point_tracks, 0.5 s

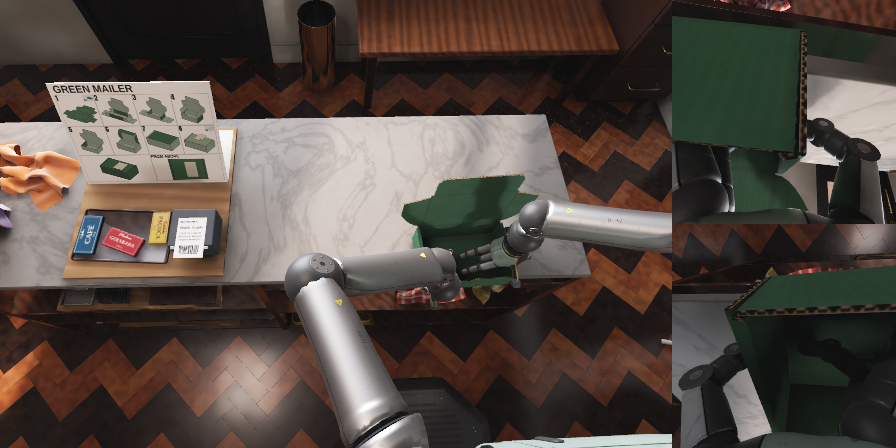R 455 105 1124, 13 34 93, -99 10 10, 26, tips 0 -23 129, 23 104 128, 0 21 130, -23 100 131. L 234 105 1112, 1 -11 99, -100 7 2, 5, tips 0 14 128, 23 -80 144, 0 -8 127, -23 -82 144. Base. Camera 1940, 1 -40 -92
0: (510.5, 248.6, 1.012)
1: (507.0, 260.0, 1.122)
2: (489.9, 261.5, 1.126)
3: (0.000, -0.023, 0.129)
4: (0.023, 0.104, 0.128)
5: (0.000, 0.021, 0.130)
6: (-0.023, 0.100, 0.131)
10: (429.9, 271.3, 0.993)
11: (415.6, 261.6, 1.113)
12: (424.5, 260.9, 1.112)
13: (0.000, 0.014, 0.128)
14: (0.023, -0.080, 0.144)
15: (0.000, -0.008, 0.127)
16: (-0.023, -0.082, 0.144)
base: (0.000, 0.000, 0.000)

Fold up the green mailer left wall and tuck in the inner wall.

0: (528.8, 244.2, 0.969)
1: (515.8, 254.6, 1.085)
2: (495.1, 256.3, 1.080)
3: (0.000, -0.030, 0.129)
4: (0.023, 0.103, 0.129)
5: (0.000, 0.029, 0.131)
6: (-0.023, 0.103, 0.129)
10: (429.4, 272.2, 0.999)
11: (416.0, 262.3, 1.119)
12: (423.4, 261.8, 1.118)
13: (0.000, 0.000, 0.118)
14: (0.023, -0.078, 0.145)
15: (0.000, 0.009, 0.116)
16: (-0.023, -0.078, 0.145)
